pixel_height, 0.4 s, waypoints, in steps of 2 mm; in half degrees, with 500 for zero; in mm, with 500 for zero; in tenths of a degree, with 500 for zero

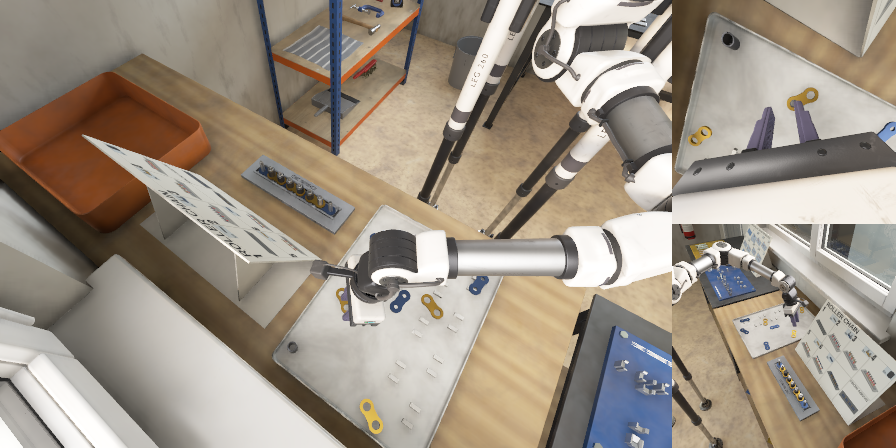R 25 608 175, -24 97 -2, -7 0 100, 29. Base. Camera 1473, 0 86 51, 100 0 0

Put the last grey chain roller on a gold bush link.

R301340431498494520500 B500500500
